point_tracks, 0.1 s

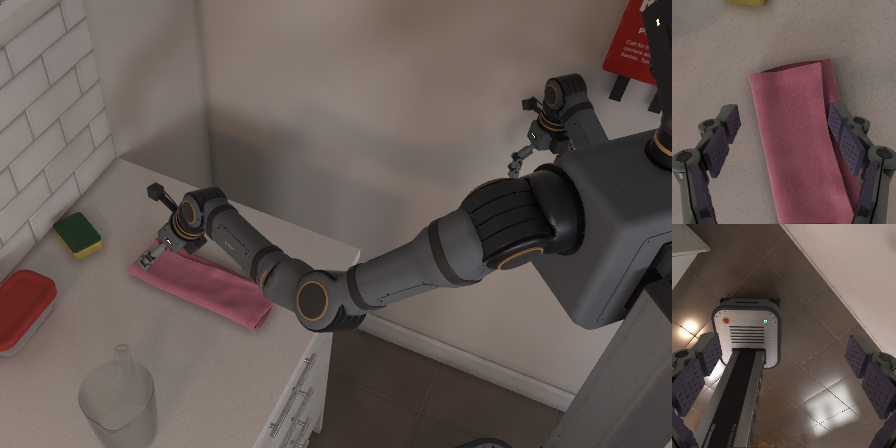R 442 -115 1672, -7 65 76, 93 -24 28, 106. L -347 53 1498, -52 36 78, 58 -52 63, 80. Camera 2177, 7 -65 -76
0: (549.2, 131.3, 1.581)
1: (509.6, 177.7, 1.654)
2: (558.0, 165.2, 1.689)
10: (182.2, 228.0, 1.405)
11: (178.4, 236.0, 1.530)
12: (141.9, 263.5, 1.467)

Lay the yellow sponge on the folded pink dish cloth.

0: (550.4, 133.1, 1.578)
1: (510.7, 179.6, 1.651)
2: (559.2, 167.1, 1.687)
10: (161.2, 233.8, 1.401)
11: (156.8, 232.6, 1.525)
12: (118.2, 260.5, 1.467)
